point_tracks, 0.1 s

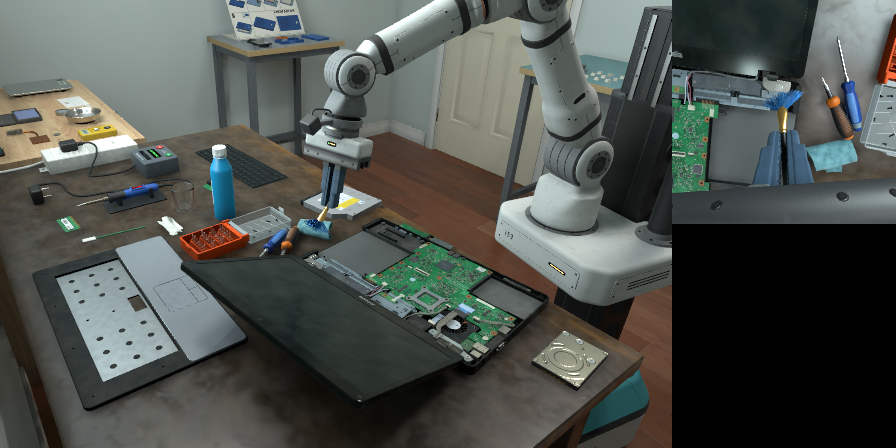R -11 -43 936, -15 92 36, -84 -31 44, 6. Base. Camera 546, 2 -87 -49
0: (339.2, 133.7, 0.892)
1: (335.1, 201.0, 0.930)
2: (323.3, 196.9, 0.942)
base: (0.000, 0.000, 0.000)

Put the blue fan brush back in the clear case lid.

0: (333.5, 130.7, 0.912)
1: (324.5, 196.7, 0.945)
2: (316.2, 193.2, 0.956)
